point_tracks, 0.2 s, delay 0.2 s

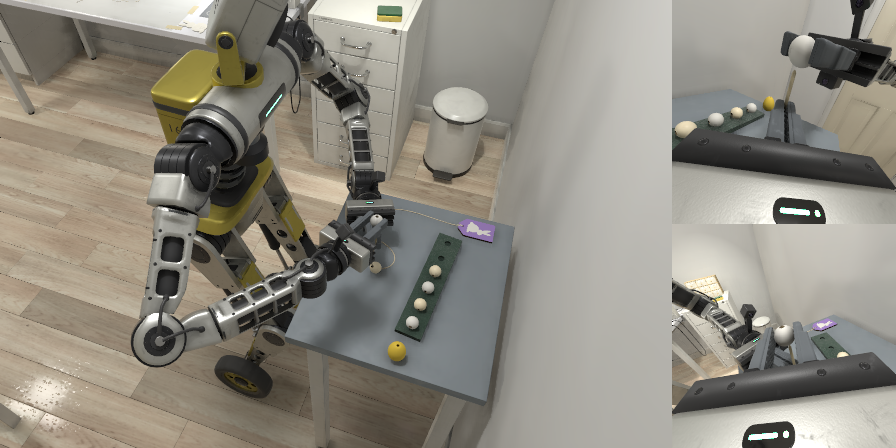R 84 -6 1094, 64 -53 56, 77 47 -44, 26. L 88 42 1147, 8 70 -71, -100 4 -8, 3. Base. Camera 1021, 0 -64 -77
0: (338.7, 251.4, 1.027)
1: (366.1, 215.2, 1.104)
2: (383.3, 225.1, 1.084)
10: (367.4, 205.4, 1.232)
11: (369.2, 242.0, 1.146)
12: (379.3, 241.6, 1.148)
base: (0.000, 0.000, 0.000)

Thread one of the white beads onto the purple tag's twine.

0: (339.9, 252.7, 1.027)
1: (369.0, 217.4, 1.102)
2: (382.5, 225.2, 1.086)
10: (367.4, 205.4, 1.232)
11: (369.7, 242.0, 1.146)
12: (378.6, 241.6, 1.148)
